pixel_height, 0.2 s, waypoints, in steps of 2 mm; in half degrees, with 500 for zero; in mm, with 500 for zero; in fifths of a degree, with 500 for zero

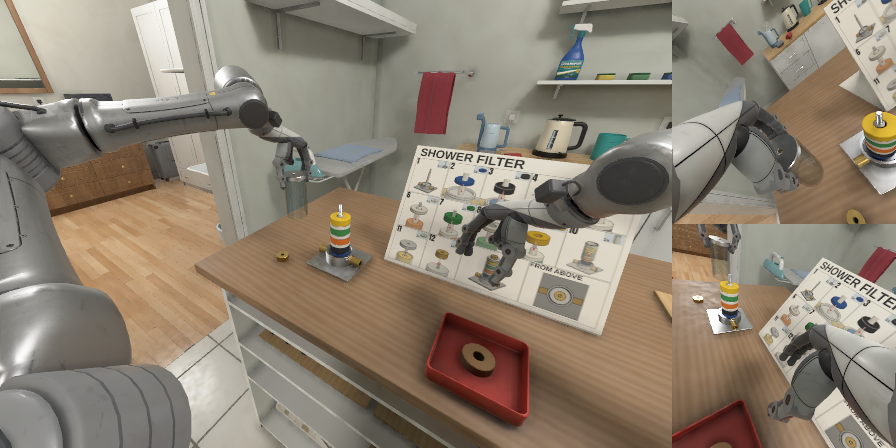R 252 276 375, -26 97 -2, -8 0 100, 68, tips 12 9 134, 26 92 136, 7 93 136, -11 43 71. L -105 213 638, 2 100 3, -58 3 -81, 50, tips 13 -15 134, 26 -82 135, 6 -81 135, -11 -45 62. Head 35 28. Camera 1280, 0 47 88, 100 0 0

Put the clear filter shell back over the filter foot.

R478261502t500500500i500500500m500499500r500500499 L293166550500500500485t501484498i499509499m500508498r500499499 E499500
